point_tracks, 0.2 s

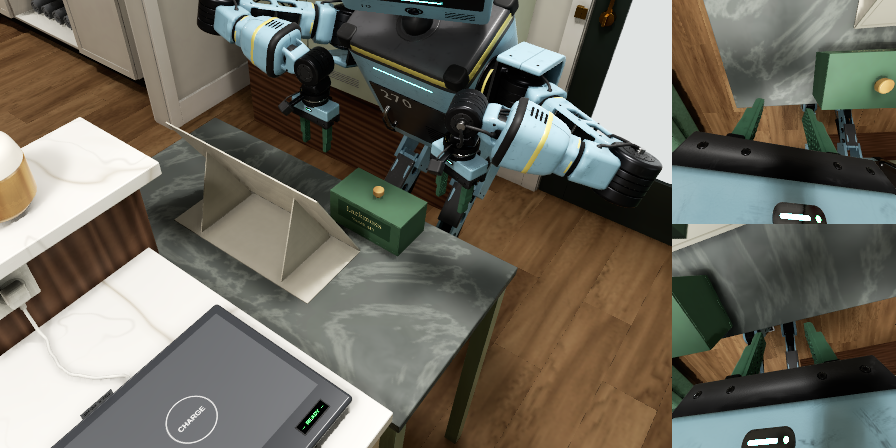R -48 -205 1502, 0 71 70, -77 -44 45, 55. L 240 -54 1254, 0 72 70, -58 -57 59, 55. Base. Camera 1022, 0 -71 -70
0: (314.3, 99.0, 1.418)
1: (327.2, 146.2, 1.485)
2: (304.2, 134.8, 1.519)
10: (458.9, 150.9, 1.170)
11: (438.6, 187.7, 1.276)
12: (463.5, 207.1, 1.232)
base: (0.000, 0.000, 0.000)

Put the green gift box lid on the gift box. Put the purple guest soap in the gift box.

done
